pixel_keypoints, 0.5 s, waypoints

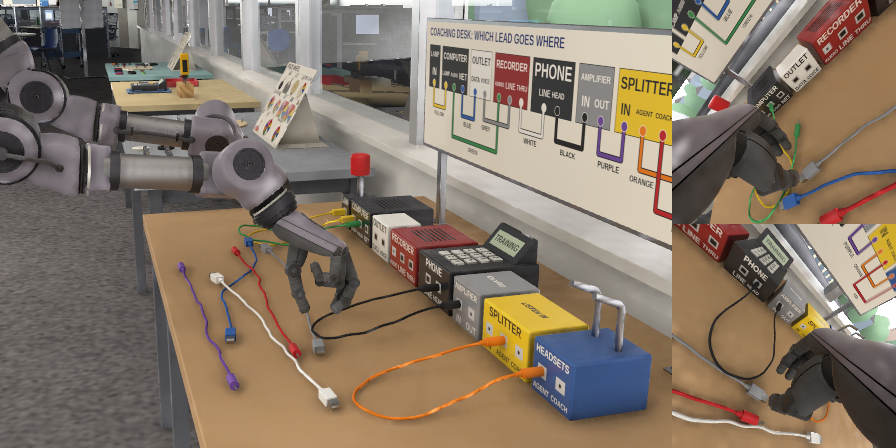R -23 113 1195, 2 100 9, 99 -3 11, 29, tips 15 25 125, 22 69 126, 5 69 126, -11 40 66, -27 38 59. L -136 -15 1674, -6 91 41, -93 9 -35, 29, tips 15 -25 125, 22 -69 126, 5 -68 125, -11 -40 66, -27 -38 59. Base. Camera 1291, 0 -97 -26

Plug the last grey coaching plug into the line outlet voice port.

R481499502468623503496622502t500505499i500497499m500497499r500500501l500500500 L433409501422495501441491500t500494499i500503500m500502500r500500500l500500500 B500500500
